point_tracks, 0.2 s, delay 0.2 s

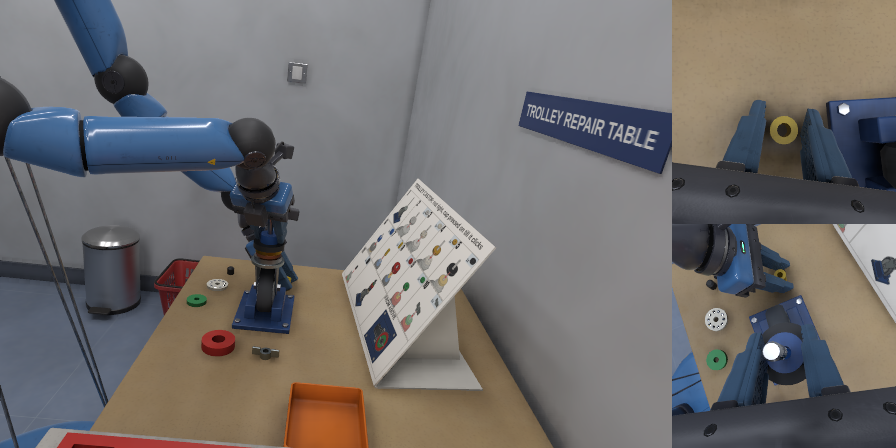R -122 15 862, 2 60 80, 97 18 -16, 33. L -110 130 1052, 46 87 17, -21 30 -93, 34. Base. Camera 499, 12 -94 -33
0: (259.7, 188.6, 0.766)
1: (256.4, 228.5, 0.866)
2: (283.2, 233.5, 0.858)
10: (260.8, 234.5, 1.032)
11: (282.9, 285.3, 1.027)
12: (290.2, 275.5, 1.078)
base: (0.000, 0.000, 0.000)

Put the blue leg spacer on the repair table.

0: (260.8, 176.4, 0.759)
1: (265.6, 219.5, 0.857)
2: (275.9, 221.4, 0.854)
10: (261.1, 233.7, 1.031)
11: (283.1, 284.5, 1.026)
12: (290.5, 274.8, 1.077)
